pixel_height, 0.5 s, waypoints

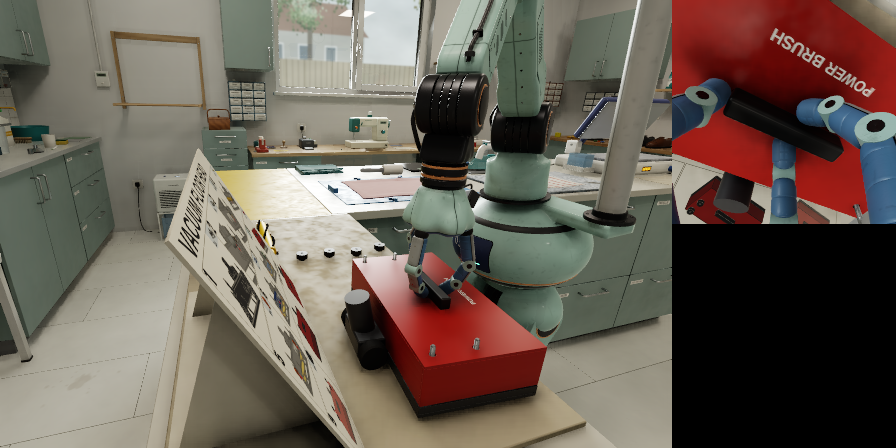R 145 253 467, 0 100 0, 23 0 -97, 42, tips 0 -49 147, 16 10 147, -17 10 147. Base. Camera 353, 1 33 94, 100 -2 0

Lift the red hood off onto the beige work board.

R429283100500500500473t500529493i469482479m530483479 B500500500
